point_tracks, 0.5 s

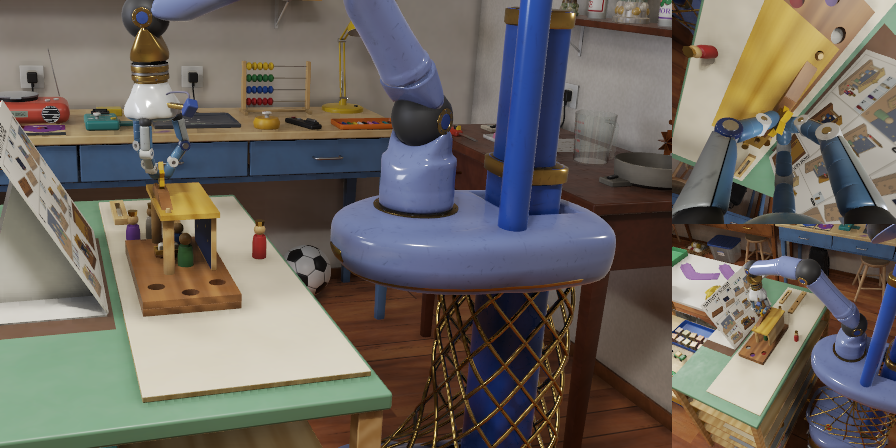R -297 -88 1402, 1 95 31, -93 12 -36, 2, tips 0 -15 146, 3 5 144, -6 3 146. Base. Camera 521, 4 -96 -29
0: (151.2, 98.1, 1.365)
1: (163.2, 169.2, 1.406)
2: (149.9, 170.6, 1.398)
3: (0.000, -0.015, 0.146)
4: (0.003, 0.005, 0.144)
5: (-0.006, 0.003, 0.146)
base: (0.000, 0.000, 0.000)

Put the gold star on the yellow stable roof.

0: (151.2, 97.5, 1.365)
1: (165.3, 168.4, 1.407)
2: (147.8, 170.2, 1.397)
3: (0.000, -0.019, 0.147)
4: (0.006, 0.006, 0.144)
5: (-0.009, 0.005, 0.146)
